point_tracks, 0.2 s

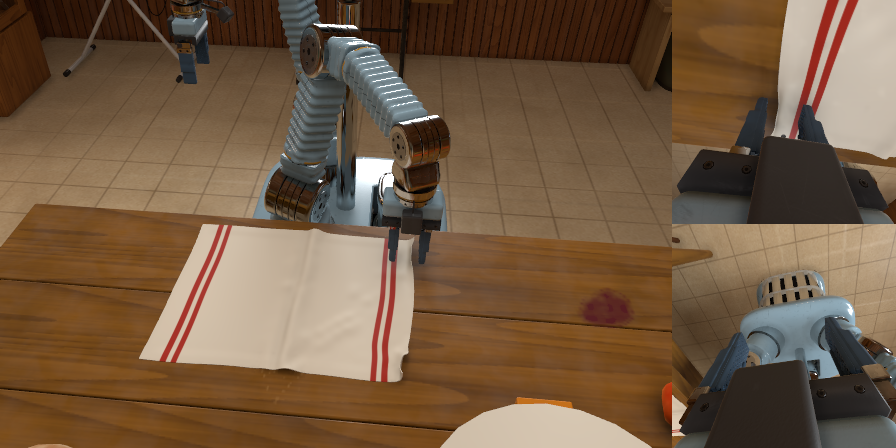R -314 -352 1391, 0 78 63, 10 -63 77, 94. L 124 50 1066, -1 78 63, -99 -9 9, 39. Camera 1490, 1 -78 -63
0: (187.8, 14.3, 1.315)
1: (188.4, 78.2, 1.346)
2: (202.4, 56.4, 1.435)
10: (412.6, 195.9, 0.991)
11: (389.3, 250.1, 1.069)
12: (423.8, 253.2, 1.064)

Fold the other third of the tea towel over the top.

0: (187.8, 14.3, 1.315)
1: (188.4, 78.2, 1.347)
2: (202.4, 56.4, 1.435)
10: (411.4, 200.8, 0.997)
11: (389.3, 254.5, 1.075)
12: (421.8, 257.4, 1.070)
